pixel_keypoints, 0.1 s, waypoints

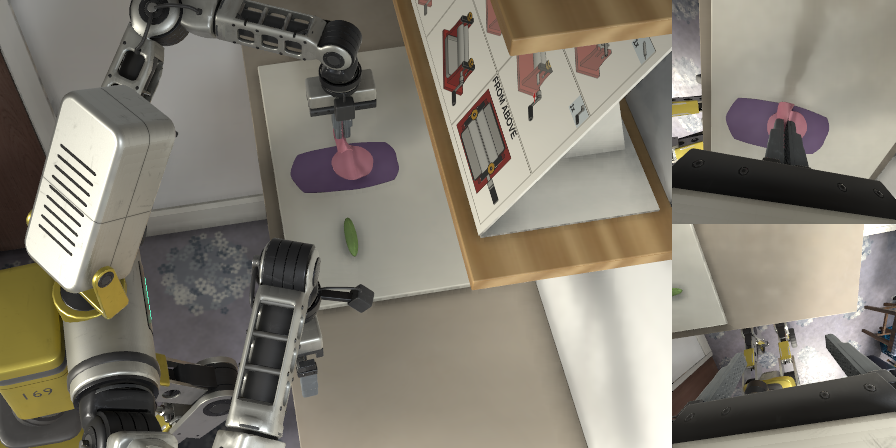R -48 167 1353, 3 56 83, 23 80 -55, 110. L 11 -163 1749, 3 56 83, 99 -15 7, 4. Base. Camera 2274, -3 -56 -83

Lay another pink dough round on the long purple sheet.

L498304493508372493492375493 B500500500
